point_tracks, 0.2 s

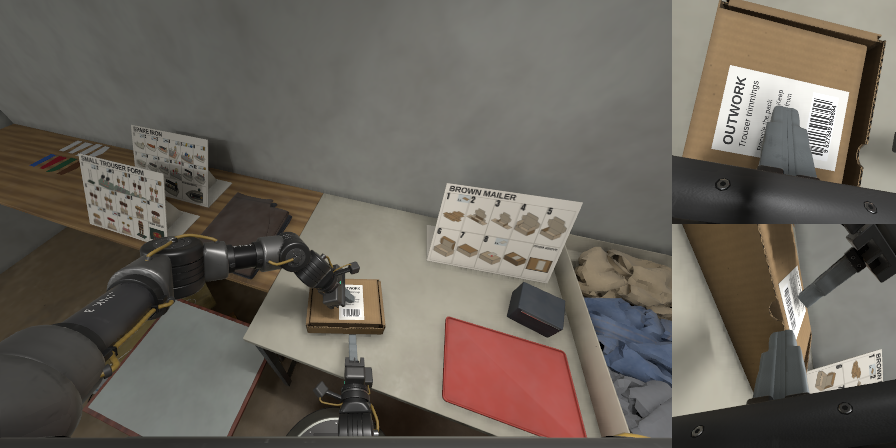R 46 326 706, 1 -59 81, 1 -81 -59, 0. L 44 230 777, 50 56 66, -1 77 -64, 0. Base. Head 0 48. Camera 1619, 0 -67 -74
0: (353.4, 387.2, 0.609)
1: (351.4, 341.4, 0.712)
2: (351.7, 337.6, 0.701)
10: (329.0, 281.8, 0.698)
11: (349.3, 300.7, 0.771)
12: (349.1, 294.5, 0.784)
base: (0.000, 0.000, 0.000)
head: (0.000, 0.837)

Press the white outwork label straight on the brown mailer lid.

0: (353.3, 385.1, 0.621)
1: (351.3, 340.4, 0.724)
2: (351.6, 336.5, 0.712)
10: (329.3, 282.0, 0.704)
11: (349.3, 301.6, 0.775)
12: (349.2, 294.1, 0.791)
